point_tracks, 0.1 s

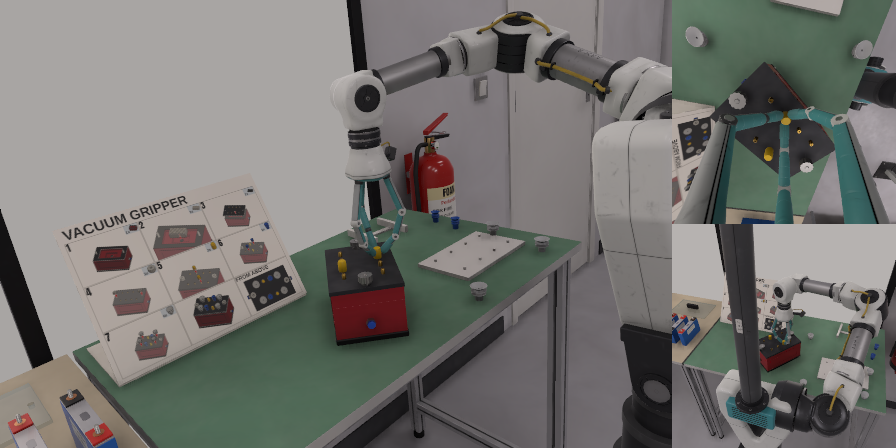R 79 47 1021, 12 94 33, 38 26 -89, 10, tips 0 -8 199, 10 7 199, -11 7 199. Base. Camera 517, -13 -94 -33
0: (369.0, 188.2, 0.982)
1: (371.8, 244.8, 1.034)
2: (378.7, 249.3, 1.008)
3: (0.000, -0.008, 0.199)
4: (0.010, 0.007, 0.199)
5: (-0.011, 0.007, 0.199)
base: (0.000, 0.000, 0.000)

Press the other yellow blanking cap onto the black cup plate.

0: (369.3, 192.0, 0.984)
1: (370.8, 247.3, 1.042)
2: (380.4, 253.8, 1.005)
3: (0.000, 0.011, 0.191)
4: (-0.019, -0.007, 0.185)
5: (0.019, -0.008, 0.184)
